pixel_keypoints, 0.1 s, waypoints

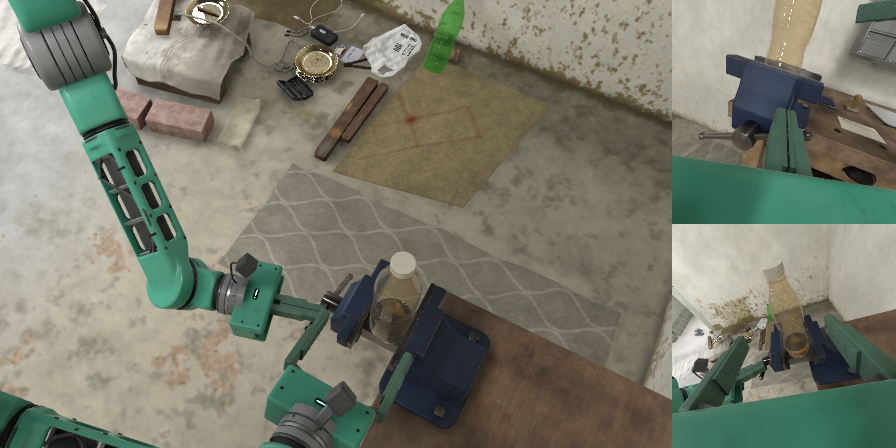R 32 147 782, 45 -58 68, 88 43 -21, 103. L -10 139 957, 97 20 -11, -23 85 -48, 0. Base. Camera 986, 0 -50 -87

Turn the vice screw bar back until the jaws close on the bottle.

R478791499480643499568713499 L414619503488654504491636504 B499500500
